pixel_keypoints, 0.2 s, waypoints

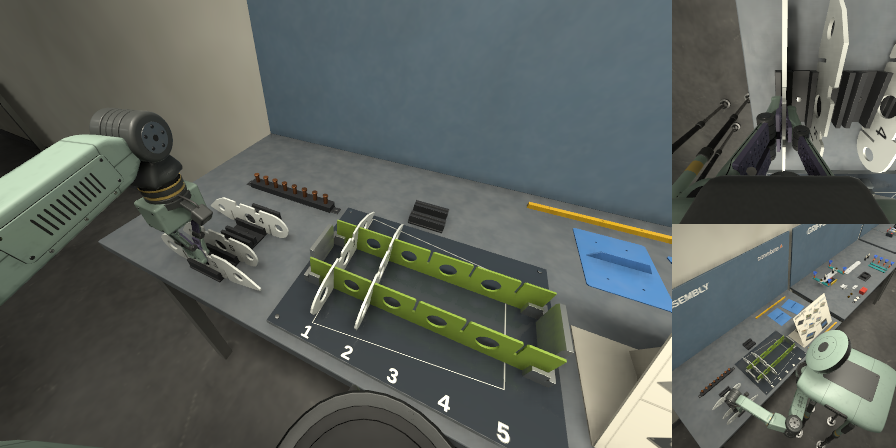R -282 55 524, 0 73 68, 45 -61 65, 4. Base. Head 15 43. Camera 457, 0 -73 -69

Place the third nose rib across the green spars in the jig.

R337468492358540497366532490 B500500500
